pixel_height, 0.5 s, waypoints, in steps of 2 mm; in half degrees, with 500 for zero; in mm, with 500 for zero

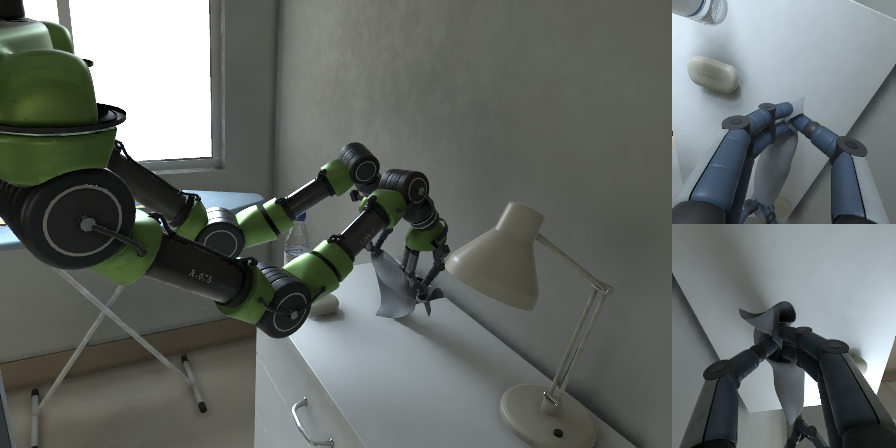R 222 544 999, 0 100 0, -92 0 -39, 0, tips 0 -14 144, 12 2 146, -12 2 145. L 130 543 1164, 0 100 0, 78 0 62, 0, tips 0 16 144, 12 1 145, -12 2 145. Camera 1633, 3 39 92, 100 -8 0

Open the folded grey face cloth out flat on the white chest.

R402310514500499500501t500504498i500496498m500496498 L367264522500501500500t500497499i500501499m500504498
